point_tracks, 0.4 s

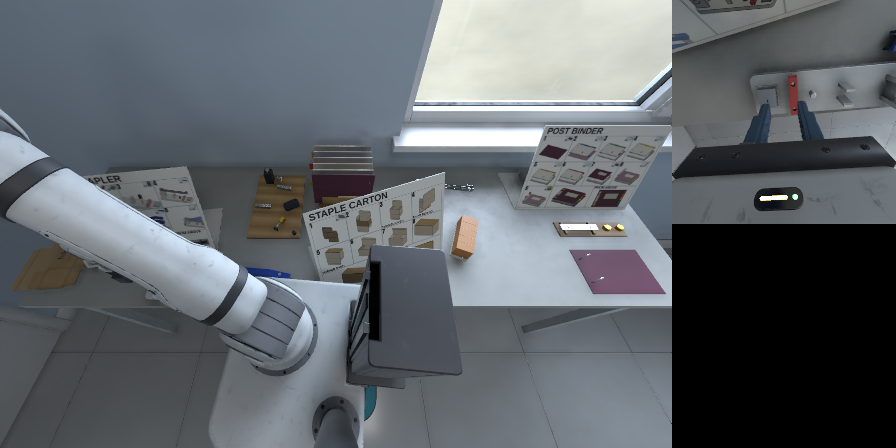R -534 154 732, -1 53 85, 100 2 -1, 34. Base. Head -85 58. Camera 793, 0 -53 -85
0: (122.2, 259.2, 0.630)
1: (142.3, 275.7, 0.732)
2: (160.7, 276.2, 0.732)
base: (0.000, 0.000, 0.000)
head: (-1.483, 1.011)

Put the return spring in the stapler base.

0: (122.4, 258.0, 0.625)
1: (142.8, 274.9, 0.727)
2: (161.3, 275.4, 0.726)
